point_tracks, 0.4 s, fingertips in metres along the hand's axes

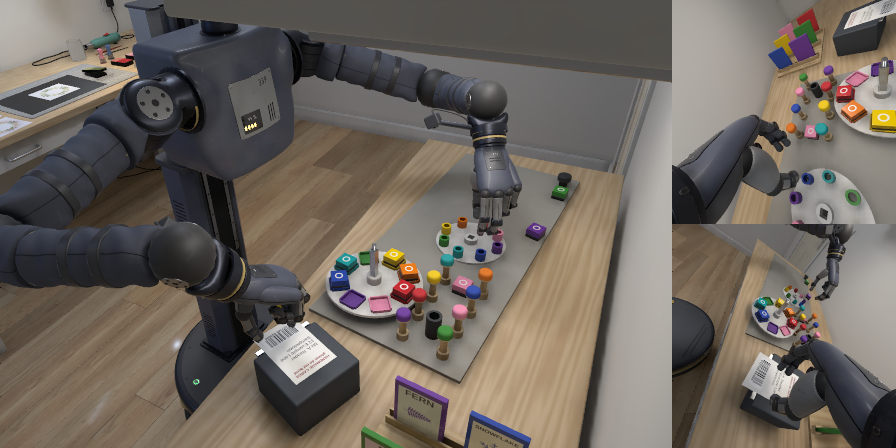R -92 147 747, 4 82 57, 78 -39 50, 37, tips 15 21 124, 23 73 125, 6 73 125, -10 40 66, -21 39 59. L 273 -6 961, 4 82 57, -6 -57 82, 38, tips 15 -20 125, 23 -73 125, 6 -73 126, -10 -40 66, -21 -39 59. Base. Camera 1479, -4 -82 -58
0: (261.9, 259.8, 0.678)
1: (255.5, 333.2, 0.733)
2: (288.0, 314.4, 0.761)
3 thumb: (0.015, 0.021, 0.124)
4 index: (0.023, 0.073, 0.125)
5 middle: (0.006, 0.073, 0.125)
6 ring: (-0.010, 0.040, 0.066)
7 little: (-0.021, 0.039, 0.059)
10: (489.1, 163.1, 0.892)
11: (476.1, 211.2, 0.985)
12: (485.1, 228.6, 0.938)
13 thumb: (0.015, -0.020, 0.125)
14 index: (0.023, -0.073, 0.125)
15 middle: (0.006, -0.073, 0.126)
16 ring: (-0.010, -0.040, 0.066)
17 little: (-0.021, -0.039, 0.059)
base: (0.000, 0.000, 0.000)

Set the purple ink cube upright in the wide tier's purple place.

0: (262.0, 259.7, 0.678)
1: (255.4, 333.2, 0.733)
2: (288.2, 314.2, 0.761)
4 index: (0.024, 0.073, 0.125)
10: (517.8, 158.0, 0.933)
11: (498.8, 204.9, 1.025)
12: (516.4, 220.3, 0.980)
13 thumb: (0.015, -0.019, 0.125)
15 middle: (0.006, -0.073, 0.125)
16 ring: (-0.010, -0.040, 0.065)
